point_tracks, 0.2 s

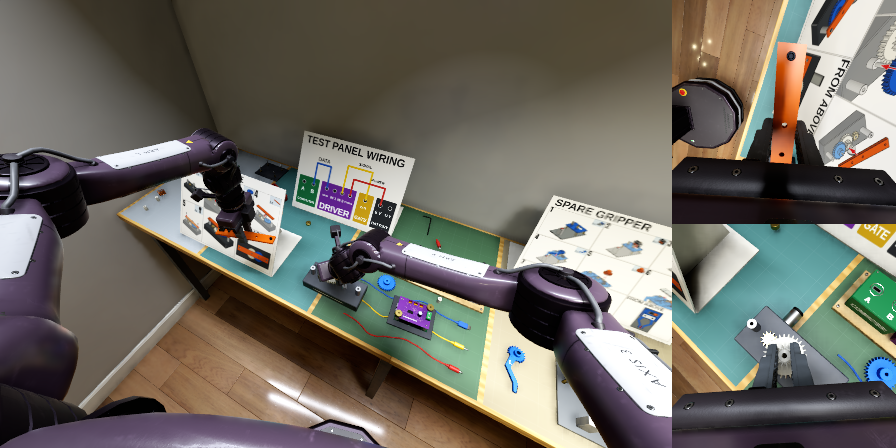R -9 131 778, -17 21 96, 94 -24 22, 14. L -261 31 770, 0 67 75, 21 -73 65, 25. Base. Camera 779, 0 -66 -75
0: (339.7, 265.5, 0.662)
1: (326.3, 269.4, 0.774)
2: (337.3, 266.2, 0.782)
10: (232.5, 203.7, 0.681)
11: (247.9, 227.8, 0.785)
12: (241.1, 239.6, 0.756)
base: (0.000, 0.000, 0.000)

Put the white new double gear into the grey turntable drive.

0: (339.6, 266.2, 0.665)
1: (328.7, 269.4, 0.779)
2: (335.1, 267.5, 0.783)
10: (232.7, 203.7, 0.680)
11: (246.1, 230.9, 0.777)
12: (243.1, 236.2, 0.764)
